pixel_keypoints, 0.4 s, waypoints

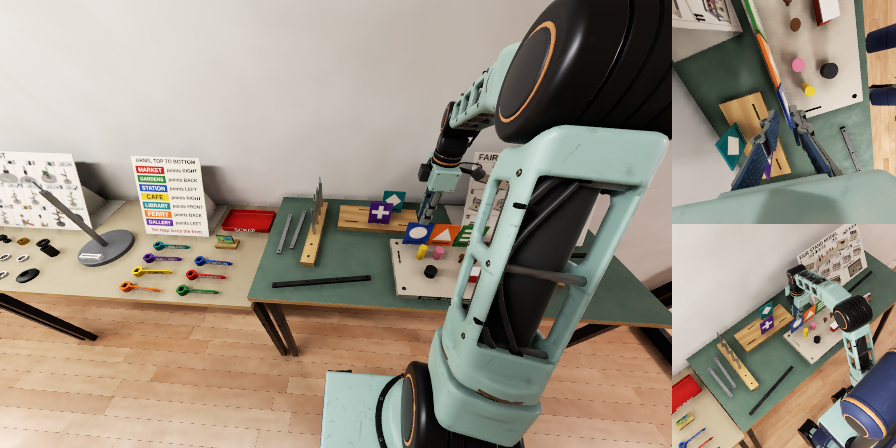R 267 -26 677, 0 70 72, -14 71 -69, 20. Base. Camera 618, 0 -70 -72

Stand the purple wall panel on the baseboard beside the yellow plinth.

R595415476586462479581475479
